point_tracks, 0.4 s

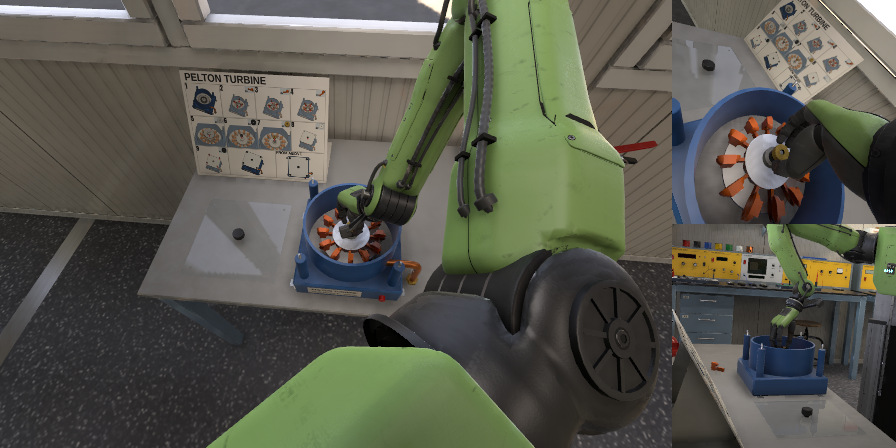R 37 1 678, 4 56 83, -43 -74 52, 27, tips 15 25 124, 24 66 126, 6 68 125, -10 40 66. Base. Head -37 57. Camera 708, 0 -54 -84
0: (350.8, 190.2, 0.579)
1: (355.2, 230.9, 0.666)
2: (346.0, 216.1, 0.691)
3: (0.015, 0.025, 0.124)
4: (0.024, 0.066, 0.126)
5: (0.006, 0.068, 0.125)
6: (-0.010, 0.040, 0.066)
base: (0.000, 0.000, 0.000)
head: (-0.651, 1.001)

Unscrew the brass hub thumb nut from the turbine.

0: (350.8, 189.9, 0.579)
1: (354.5, 229.7, 0.668)
2: (346.7, 217.2, 0.689)
3: (0.015, 0.027, 0.124)
4: (0.024, 0.062, 0.125)
5: (0.006, 0.062, 0.125)
6: (-0.010, 0.040, 0.065)
